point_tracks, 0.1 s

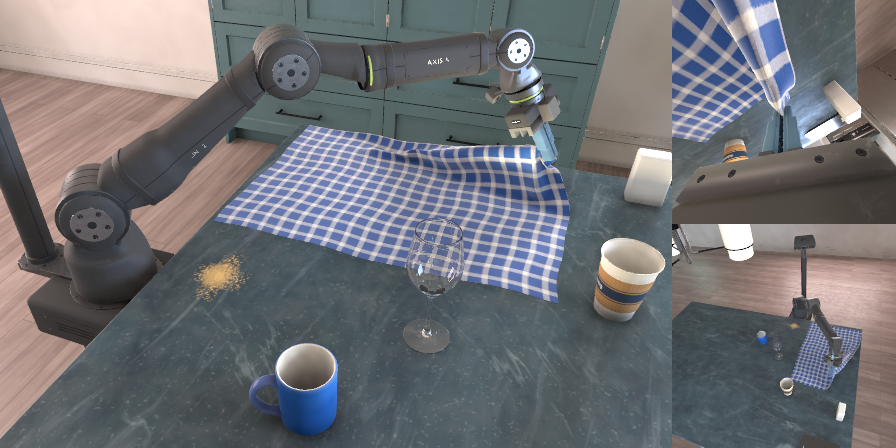R 415 -138 1127, 48 78 40, 62 -63 47, 2. Camera 675, -1 -81 -58
0: (527.0, 98.3, 1.079)
1: (545.6, 155.1, 1.122)
2: (550.8, 148.6, 1.133)

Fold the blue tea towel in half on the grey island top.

0: (526.1, 100.7, 1.049)
1: (537.1, 160.9, 1.098)
2: (544.2, 154.5, 1.108)
